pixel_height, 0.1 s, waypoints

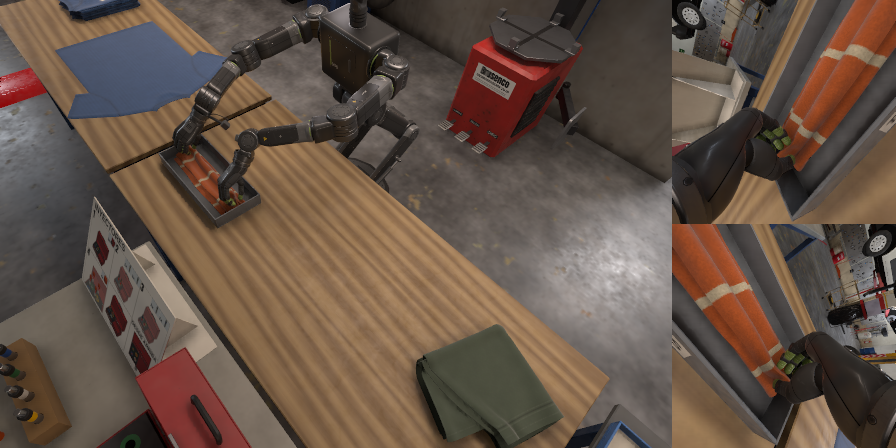R -494 1053 1093, -24 95 22, -57 4 -82, 16, tips 15 31 125, 21 62 125, 4 62 126, -13 62 122, -28 64 109. L -289 1054 859, 19 94 -27, 89 -4 46, 16, tips 15 -31 124, 21 -62 125, 4 -62 125, -13 -62 122, -28 -64 110. Base. Camera 1095, 5 81 59, 100 -6 0

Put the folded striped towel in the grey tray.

R190148042498501500501t500498500i500502500m500502500r500503500l501503500 L235197041500500500502t500503500i500498500m500498500r500497500l500497500 B499500500
